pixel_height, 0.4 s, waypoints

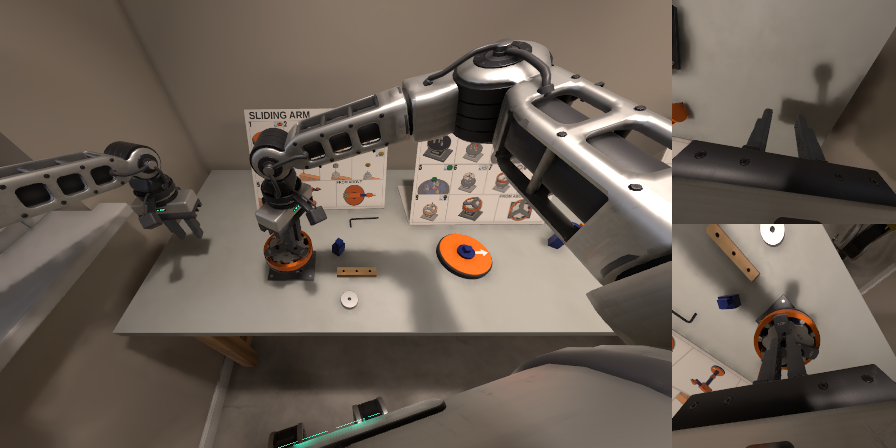R -94 394 304, 0 100 0, -48 0 -88, 9. L -368 438 355, 0 100 0, -100 0 -10, 32. Base. Head -14 49. Camera 530, 0 75 66, 100 0 0

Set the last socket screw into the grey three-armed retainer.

R293240128500481500491 L189232092
